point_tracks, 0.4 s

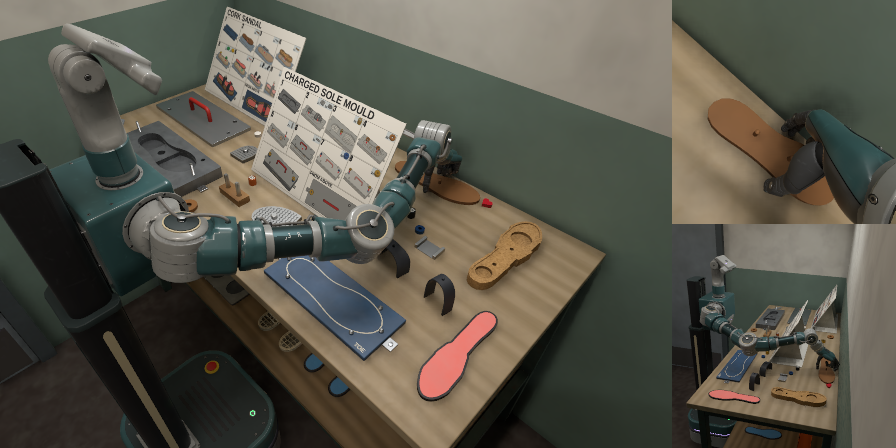R 273 -124 1254, -1 72 69, 60 -55 58, 80, tips 15 -1 124, 24 94 125, 6 94 125, -10 40 66, -22 39 60. Base. Camera 772, -1 -74 -68
0: (441.1, 141.7, 1.171)
1: (424.8, 187.4, 1.225)
2: (441.9, 169.8, 1.283)
3: (0.015, -0.001, 0.124)
4: (0.024, 0.094, 0.125)
5: (0.006, 0.094, 0.125)
6: (-0.010, 0.040, 0.066)
7: (-0.022, 0.039, 0.060)
base: (0.000, 0.000, 0.000)

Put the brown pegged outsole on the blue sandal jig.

0: (441.0, 141.7, 1.170)
1: (425.6, 186.5, 1.227)
2: (440.8, 170.8, 1.279)
3: (0.015, 0.005, 0.124)
4: (0.024, 0.089, 0.125)
5: (0.006, 0.089, 0.125)
6: (-0.010, 0.040, 0.067)
7: (-0.021, 0.039, 0.060)
